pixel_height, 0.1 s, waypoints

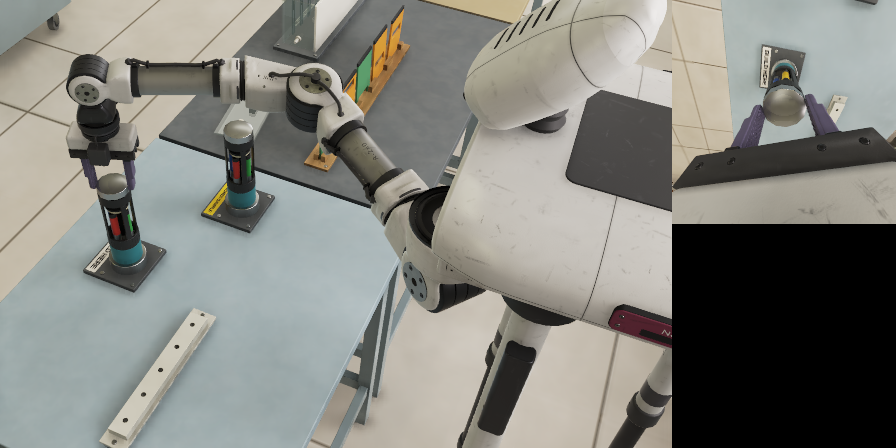R -361 976 1029, 0 100 0, 100 0 -1, 58. Base. Camera 1205, 3 72 69, 100 -5 0

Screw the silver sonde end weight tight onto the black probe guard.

R112181231500528500491 B500500500
